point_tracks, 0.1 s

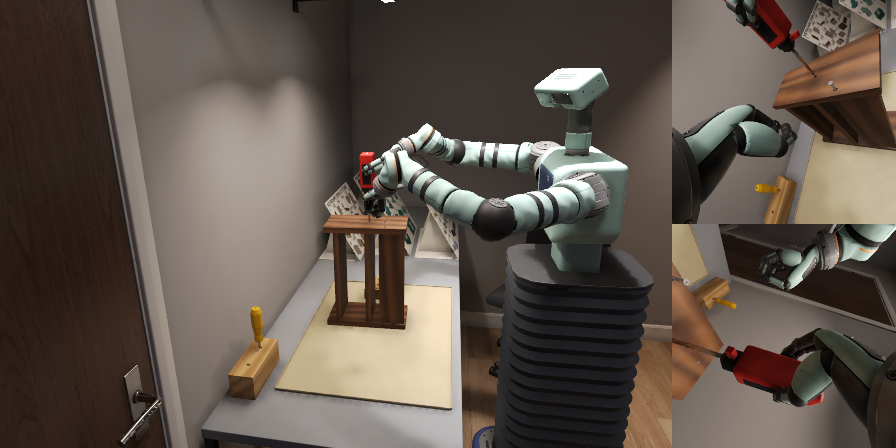R 105 -164 1498, -77 40 50, -47 18 -87, 34, tips -1 16 102, 17 61 105, 5 65 105. L 106 -6 1358, 0 94 34, 62 27 -74, 0, tips 29 -54 86, 17 -35 53, 5 -33 53. Base. Camera 821, -4 -95 -31
0: (401.1, 151.7, 1.438)
1: (372.2, 169.5, 1.521)
2: (365.1, 170.9, 1.475)
3: (-0.001, 0.016, 0.102)
4: (0.017, 0.061, 0.105)
5: (0.005, 0.065, 0.105)
10: (373.7, 179.3, 1.317)
11: (375.0, 221.7, 1.351)
12: (370.2, 219.9, 1.365)
13: (0.029, -0.054, 0.086)
14: (0.017, -0.035, 0.053)
15: (0.005, -0.033, 0.053)
base: (0.000, 0.000, 0.000)

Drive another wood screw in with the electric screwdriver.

0: (399.4, 155.3, 1.443)
1: (370.5, 172.9, 1.522)
2: (365.1, 174.4, 1.489)
3: (0.019, 0.068, 0.072)
4: (0.016, 0.021, 0.085)
5: (0.004, 0.042, 0.097)
10: (373.0, 179.6, 1.319)
11: (374.4, 221.9, 1.352)
12: (369.6, 220.1, 1.367)
14: (0.017, -0.035, 0.054)
15: (0.005, -0.034, 0.053)
